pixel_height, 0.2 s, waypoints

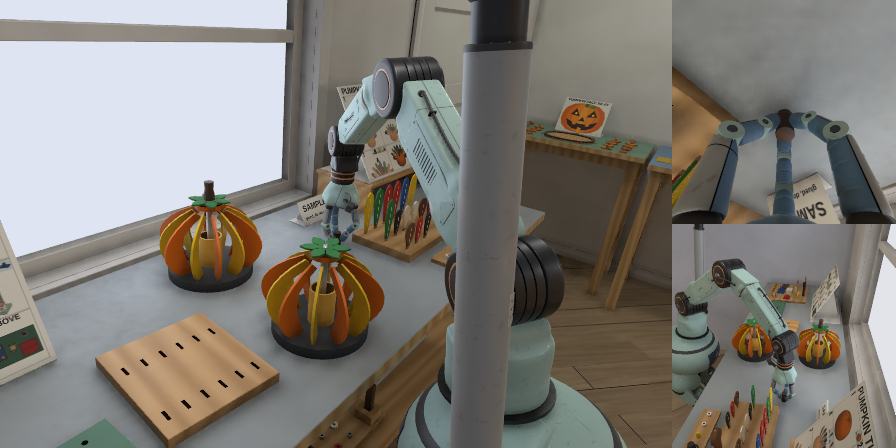R 44 532 1153, 0 100 -1, -96 0 29, 13, tips 0 -14 147, 13 8 147, -13 8 146. Base. Camera 564, 3 40 92, 100 -8 0

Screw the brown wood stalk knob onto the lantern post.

R337230044500500500487t500513493i484490490m516491491
